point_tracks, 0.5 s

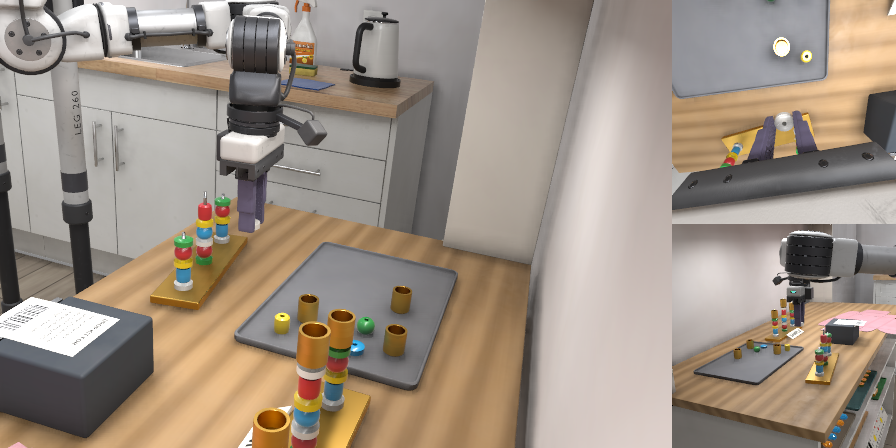R -113 -8 810, -8 92 37, -23 35 -91, 25. Base. Camera 436, 9 -92 -37
0: (253.5, 129.5, 0.765)
1: (256.5, 211.8, 0.830)
2: (244.5, 223.2, 0.789)
base: (0.000, 0.000, 0.000)

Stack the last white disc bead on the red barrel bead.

0: (213.7, 78.7, 0.813)
1: (217.6, 160.3, 0.878)
2: (207.3, 168.1, 0.840)
